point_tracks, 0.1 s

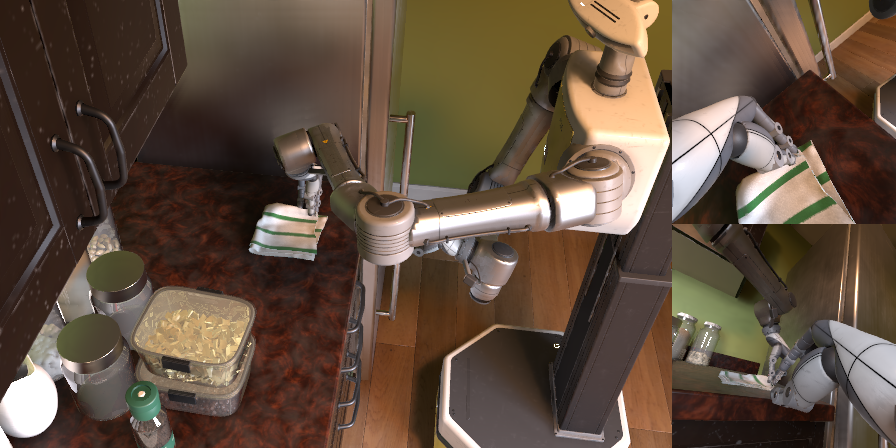R 126 30 1628, -89 19 41, -32 -91 -28, 15, tips 15 29 134, 16 73 136, 7 47 80, -11 43 71. L -58 -39 1725, -3 83 55, -19 54 -82, 0, tips 17 -44 135, 26 -55 136, 7 -53 136, -11 -51 132. Camera 2099, 1 -73 -69
0: (443.4, 226.4, 1.579)
1: (394.2, 243.8, 1.632)
2: (389.4, 229.6, 1.623)
3: (0.015, 0.029, 0.134)
4: (0.016, 0.073, 0.136)
5: (0.007, 0.047, 0.080)
6: (-0.011, 0.043, 0.071)
10: (311.1, 161.8, 1.658)
11: (309.4, 208.8, 1.716)
12: (311.3, 204.4, 1.733)
13: (0.017, -0.044, 0.135)
14: (0.026, -0.055, 0.136)
15: (0.007, -0.053, 0.136)
16: (-0.011, -0.051, 0.132)

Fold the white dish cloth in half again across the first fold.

0: (443.4, 226.5, 1.579)
1: (394.3, 243.9, 1.632)
2: (389.5, 229.6, 1.623)
5: (0.007, 0.046, 0.080)
10: (310.3, 163.6, 1.657)
11: (308.2, 210.5, 1.715)
12: (310.4, 206.0, 1.732)
13: (0.024, -0.091, 0.107)
14: (0.017, -0.027, 0.121)
15: (0.005, -0.037, 0.127)
16: (-0.011, -0.052, 0.131)
